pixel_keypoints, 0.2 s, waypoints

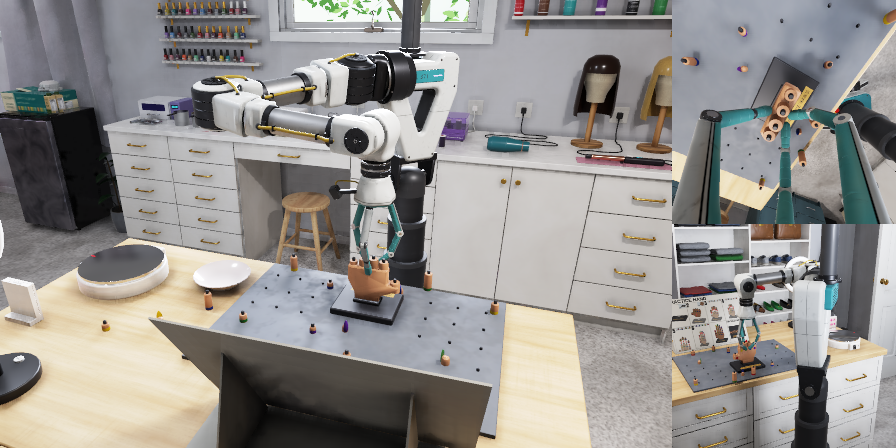R 79 89 1053, 0 93 38, 37 -35 86, 20, tips 0 -26 198, 11 7 196, -8 7 196. Base. Camera 611, -1 -92 -40

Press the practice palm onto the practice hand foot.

R537482500531567497538553503t500499500i502500500m499500500 B500500500
